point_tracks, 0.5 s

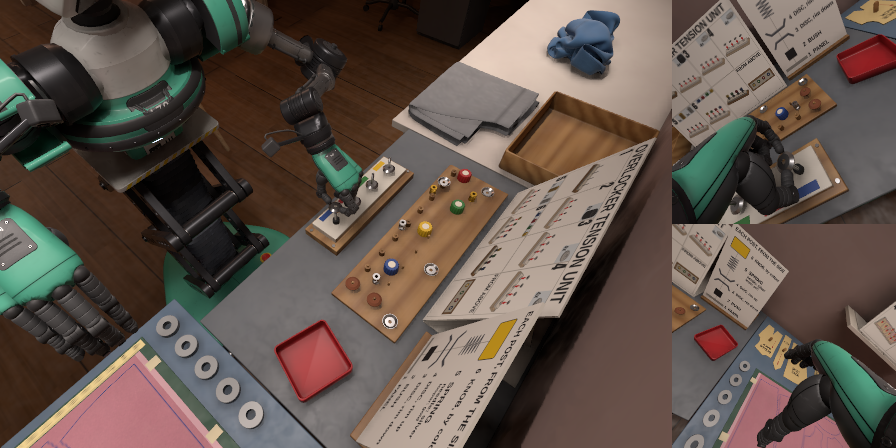R -278 86 443, 3 58 81, 76 52 -39, 96, tips 15 -12 123, 21 106 124, 4 106 125, -13 107 122, -28 104 102. L 0 -33 812, -3 64 77, -76 -51 40, 14, tips 17 -26 107, 18 -66 108, 7 -44 64, -10 -42 58, -21 -41 52. Base. Camera 1525, -3 -58 -81
0: (24.7, 240.7, 0.345)
1: (71.2, 268.7, 0.466)
2: (122.8, 327.8, 0.420)
3: (0.015, -0.012, 0.123)
4: (0.021, 0.106, 0.124)
5: (0.004, 0.106, 0.125)
6: (-0.013, 0.107, 0.122)
7: (-0.028, 0.104, 0.102)
10: (336.8, 164.9, 0.719)
11: (329.2, 203.5, 0.818)
12: (341.2, 211.3, 0.805)
13: (0.017, -0.026, 0.107)
14: (0.018, -0.066, 0.108)
15: (0.007, -0.044, 0.064)
16: (-0.010, -0.042, 0.058)
17: (-0.021, -0.041, 0.052)
base: (0.000, 0.000, 0.000)

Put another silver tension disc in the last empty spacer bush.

0: (24.8, 240.8, 0.345)
1: (71.3, 268.8, 0.466)
2: (122.9, 327.9, 0.420)
10: (336.7, 168.9, 0.728)
11: (331.6, 208.2, 0.824)
12: (338.6, 212.8, 0.816)
13: (0.017, -0.030, 0.105)
14: (0.018, -0.060, 0.106)
17: (-0.021, -0.040, 0.053)
